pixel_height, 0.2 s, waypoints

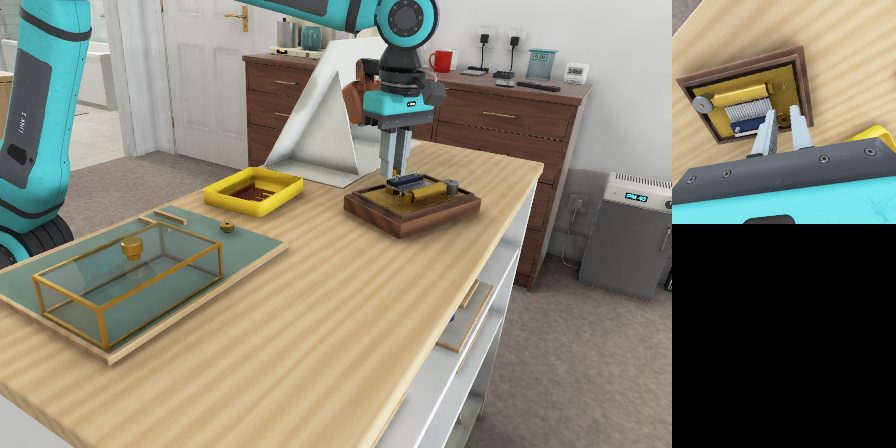R 103 244 743, -1 100 0, -79 -1 -61, 18. Camera 334, 2 42 91, 100 -5 0

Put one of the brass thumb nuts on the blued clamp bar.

R400163086501464499494
